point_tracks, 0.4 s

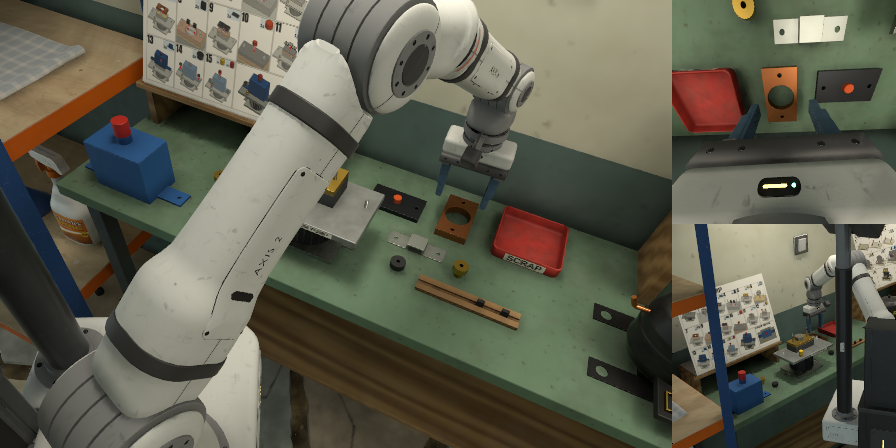R 226 -53 870, -7 68 73, -92 -33 21, 70. Base. Camera 648, 8 -68 -72
0: (481.0, 139.5, 0.783)
1: (486.1, 201.5, 0.861)
2: (437.2, 185.8, 0.880)
base: (0.000, 0.000, 0.000)

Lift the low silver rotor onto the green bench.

0: (451.4, 96.3, 0.714)
1: (460.4, 161.4, 0.804)
2: (406.1, 158.6, 0.798)
